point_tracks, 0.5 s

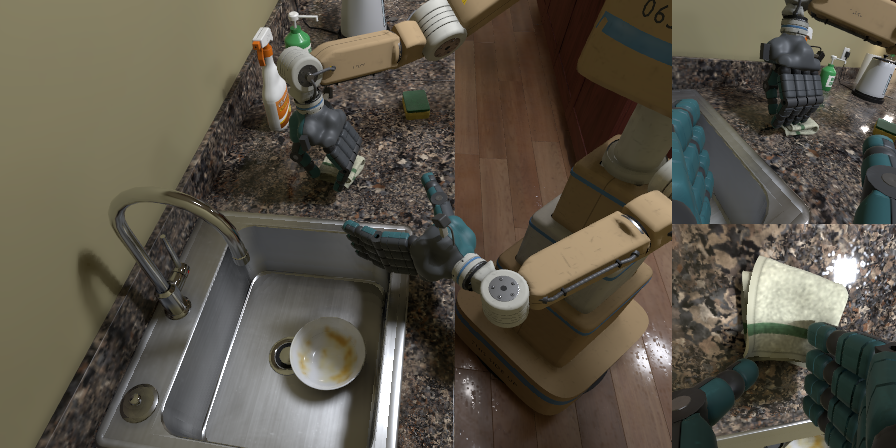R -16 -131 1063, 21 65 73, 94 9 -34, 48, tips 0 -40 181, 43 33 184, 14 33 184, -14 33 184, -43 33 184. L 117 -22 865, -56 -53 64, 76 -63 15, 156, tips 0 97 180, 43 -93 183, 14 -93 183, -14 -93 183, -43 -93 183. Camera 1650, -8 -64 -77
0: (316.3, 128.3, 0.976)
1: (315.2, 168.1, 1.075)
2: (341.5, 169.3, 1.051)
3: (0.000, -0.040, 0.181)
4: (0.043, 0.033, 0.184)
5: (0.014, 0.033, 0.184)
6: (-0.014, 0.033, 0.184)
7: (-0.043, 0.033, 0.184)
10: (438.2, 246.1, 0.788)
11: (427.6, 183.8, 0.878)
12: (360.7, 240.3, 0.852)
13: (0.000, 0.097, 0.180)
14: (0.043, -0.093, 0.183)
15: (0.014, -0.093, 0.183)
16: (-0.014, -0.093, 0.183)
17: (-0.043, -0.093, 0.183)

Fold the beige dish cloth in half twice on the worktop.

0: (316.5, 120.2, 0.967)
1: (312.1, 162.7, 1.062)
2: (341.7, 158.4, 1.053)
3: (0.000, -0.041, 0.181)
4: (0.043, 0.038, 0.184)
5: (0.014, 0.038, 0.184)
6: (-0.014, 0.037, 0.184)
7: (-0.043, 0.037, 0.184)
10: (438.6, 246.1, 0.788)
11: (428.0, 183.8, 0.878)
12: (361.0, 240.3, 0.852)
